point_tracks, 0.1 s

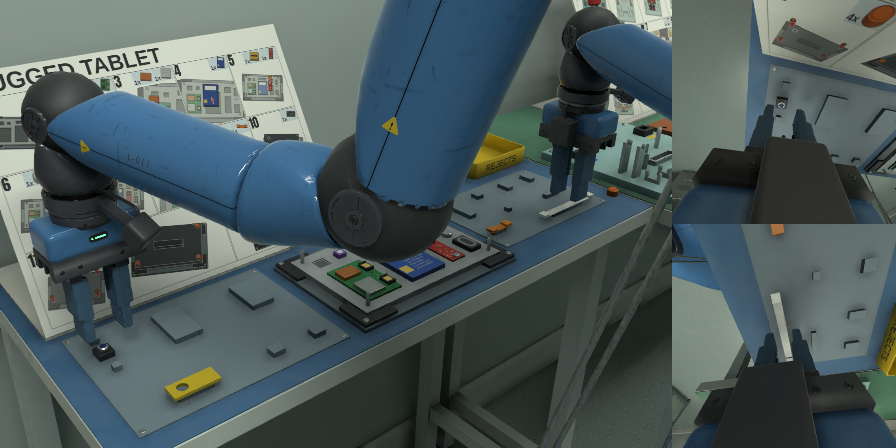R 343 -53 1100, 0 89 45, -63 -35 69, 24. L -241 99 774, 0 89 46, 75 -30 58, 30. Base. Camera 487, 0 -89 -45
0: (579.6, 108.5, 1.047)
1: (580.8, 191.6, 1.085)
2: (555.3, 182.2, 1.116)
10: (84.0, 215.1, 0.719)
11: (124.5, 309.6, 0.788)
12: (79.6, 327.7, 0.759)
base: (0.000, 0.000, 0.000)

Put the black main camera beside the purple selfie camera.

0: (579.9, 108.6, 1.047)
1: (581.0, 191.6, 1.085)
2: (555.5, 182.2, 1.116)
10: (82.6, 222.3, 0.721)
11: (122.1, 316.5, 0.790)
12: (77.1, 334.5, 0.761)
